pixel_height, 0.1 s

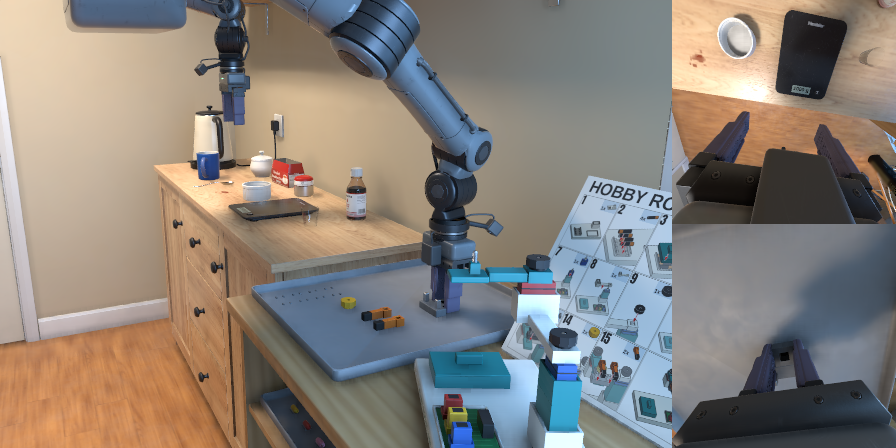R 196 422 1029, 0 100 0, 44 0 -90, 27. L -279 158 1689, 0 100 0, 42 0 -91, 94. Base. Camera 441, 0 26 97, 100 0 0

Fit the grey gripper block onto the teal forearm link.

R445295029500500500473 B500500500
